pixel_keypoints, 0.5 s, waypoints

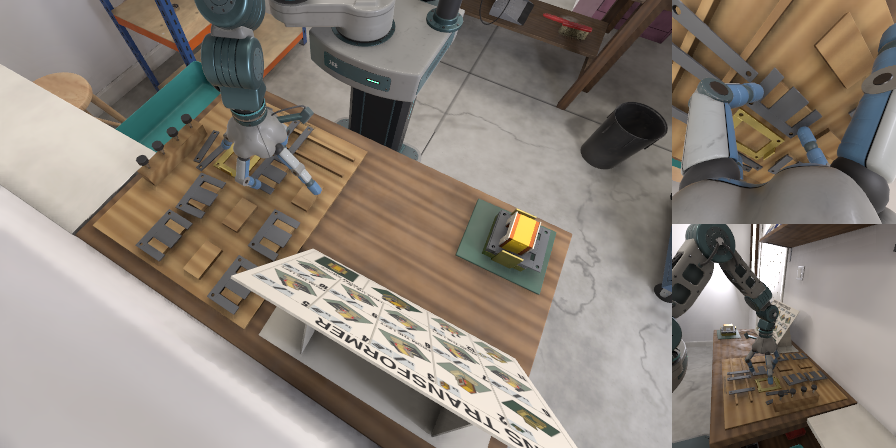R -149 -122 696, -1 43 90, -52 77 -37, 72, tips 0 -48 157, 126 0 136, 0 42 157, -113 0 146. Base. Camera 617, 1 -42 -91

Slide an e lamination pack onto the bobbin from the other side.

R428346452450389456429427463t500529492i500500500m500454476r500500500 B500500500
